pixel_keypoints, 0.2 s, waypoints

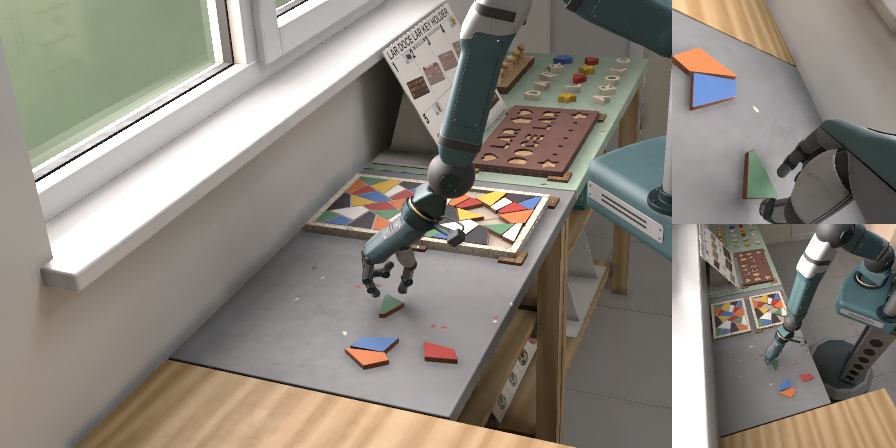R 90 110 1659, 9 80 59, -99 12 -1, 17, tips 15 25 124, 15 69 125, 6 43 74. Base. Camera 866, -8 -89 -44

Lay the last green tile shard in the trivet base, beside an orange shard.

R547516502564597502540602502t500500500i500500500m500500500 B501500500
